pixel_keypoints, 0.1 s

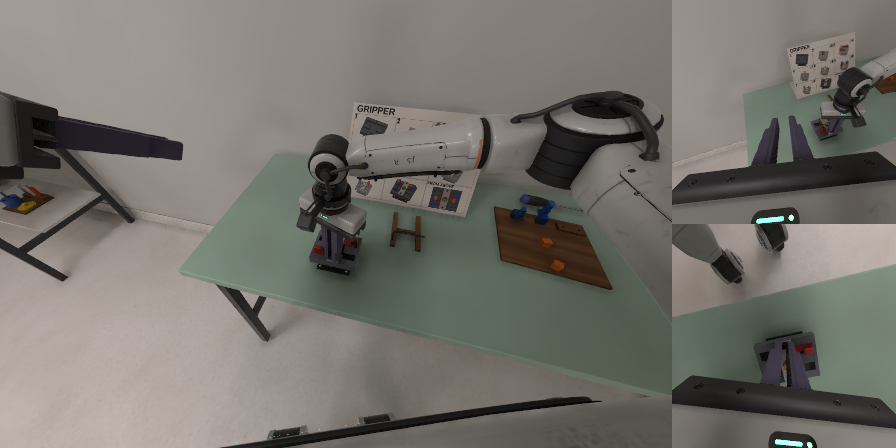R -8 73 543, 0 67 74, -82 -43 39, 9. L -233 -104 304, 35 -15 92, 90 32 -29, 19. Base. Head -7 48. Camera 531, 0 -67 -74

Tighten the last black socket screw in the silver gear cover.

R495493500498549499493538501 L182350501 B500500500 E500500
